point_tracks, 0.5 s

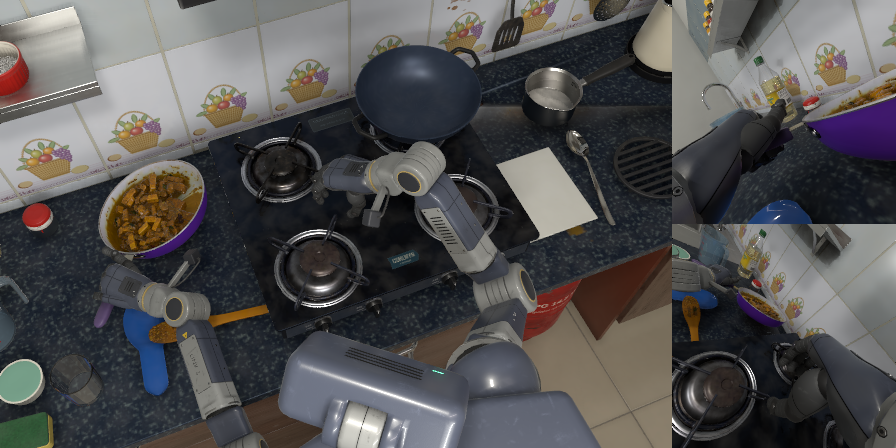R 1 -36 1307, -13 46 88, -87 -47 12, 47, tips 15 16 125, 21 78 125, 4 78 125, -12 78 121, -28 80 109. L -454 118 1455, -43 12 90, 82 47 33, 0, tips 54 -100 78, 21 -41 76, 5 -39 69, -12 -38 63, -28 -45 69. Base. Camera 1351, -2 -53 -85
0: (344.5, 170.0, 1.201)
1: (351.4, 212.0, 1.303)
2: (320.1, 195.1, 1.311)
3: (0.015, 0.016, 0.125)
4: (0.021, 0.078, 0.125)
5: (0.004, 0.078, 0.125)
6: (-0.012, 0.078, 0.121)
7: (-0.028, 0.080, 0.109)
10: (126.2, 276.9, 1.347)
11: (121.5, 281.6, 1.458)
12: (112.6, 277.4, 1.451)
13: (0.054, -0.100, 0.078)
14: (0.021, -0.041, 0.076)
15: (0.005, -0.039, 0.069)
16: (-0.012, -0.038, 0.063)
17: (-0.028, -0.045, 0.069)
base: (0.000, 0.000, 0.000)

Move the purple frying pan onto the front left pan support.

0: (344.8, 170.2, 1.201)
1: (351.6, 212.3, 1.302)
2: (320.3, 195.3, 1.310)
3: (0.014, 0.016, 0.125)
10: (123.0, 268.9, 1.295)
11: (114.0, 268.7, 1.404)
12: (104.9, 264.2, 1.395)
13: (0.055, -0.100, 0.078)
14: (0.022, -0.043, 0.068)
15: (0.005, -0.041, 0.063)
16: (-0.011, -0.039, 0.058)
17: (-0.028, -0.044, 0.067)
